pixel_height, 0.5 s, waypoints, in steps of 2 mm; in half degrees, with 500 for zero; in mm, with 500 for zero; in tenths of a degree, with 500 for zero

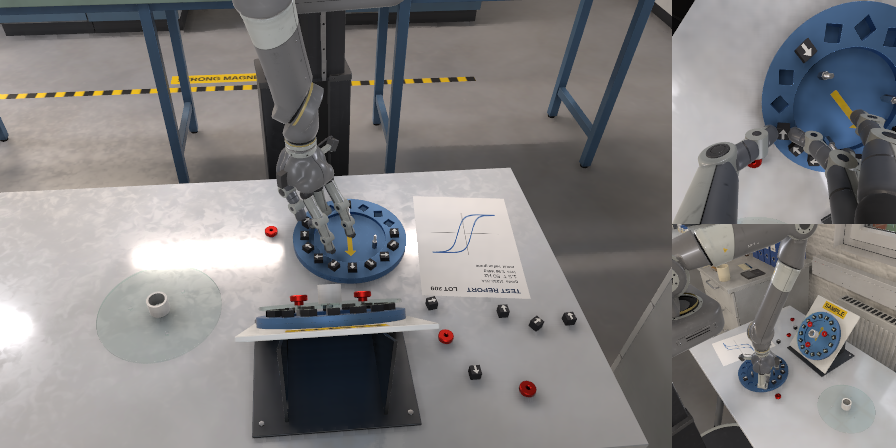R -57 819 891, 3 100 0, 74 -3 -68, 12, tips 0 -20 175, 30 95 176, 0 16 178, -30 94 177. Base. Camera 1600, 0 69 73, 100 -1 0

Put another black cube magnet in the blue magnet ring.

R306216391500500500511t500494500i500507497m500507500r500507496 B500500500
